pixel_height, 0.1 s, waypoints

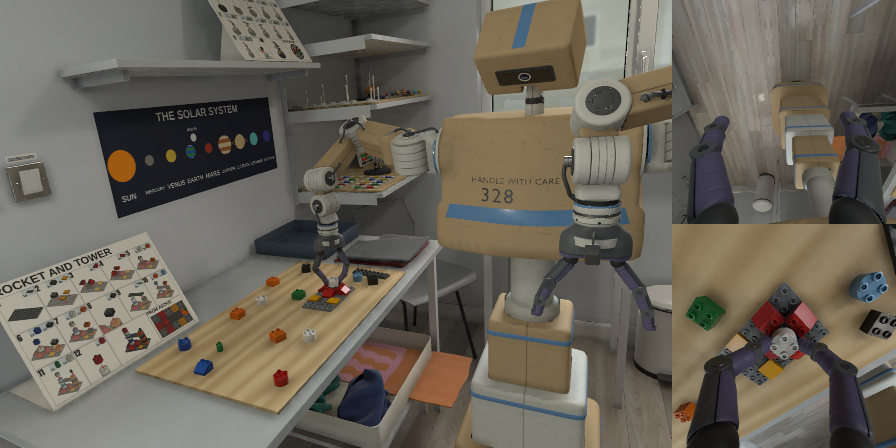R -62 533 1282, -1 100 0, 96 1 27, 25, tips 0 -21 145, 0 21 146. L 354 358 630, 0 100 0, -88 0 48, 126, tips 0 75 146, 0 -74 147. Base. Camera 591, -3 27 96, 100 10 0

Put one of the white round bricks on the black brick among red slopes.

R332280052500500500485t500515494i500478492 L589313233500500500500 B499500500
